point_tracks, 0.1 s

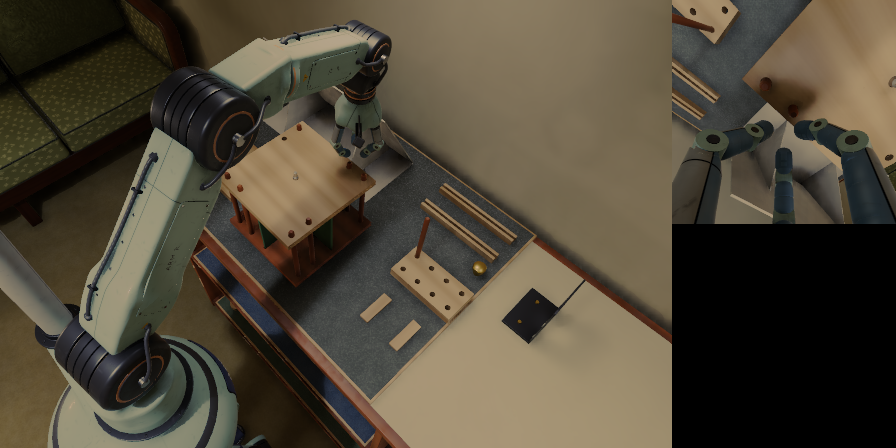R 41 -162 1047, -2 54 84, -85 -45 27, 25, tips 0 -20 147, 17 10 146, -18 10 146. Base. Camera 1876, 0 -56 -83
0: (357.7, 104.9, 0.946)
1: (363.5, 151.1, 1.041)
2: (345.4, 142.6, 1.053)
3: (0.000, -0.020, 0.147)
4: (0.017, 0.010, 0.146)
5: (-0.018, 0.010, 0.146)
base: (0.000, 0.000, 0.000)

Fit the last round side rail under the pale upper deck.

0: (379.3, 117.7, 0.931)
1: (383.7, 164.0, 1.025)
2: (365.2, 155.5, 1.037)
4: (0.018, 0.010, 0.146)
5: (-0.017, 0.011, 0.146)
